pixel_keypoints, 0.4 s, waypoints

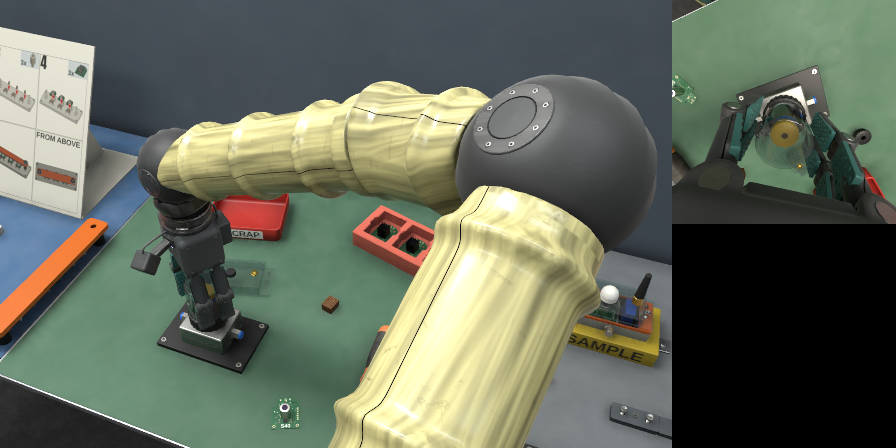R -183 101 920, 1 73 68, -53 -57 62, 60. Camera 1613, -1 -73 -68

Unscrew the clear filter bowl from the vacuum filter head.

R354513500372621513364591488
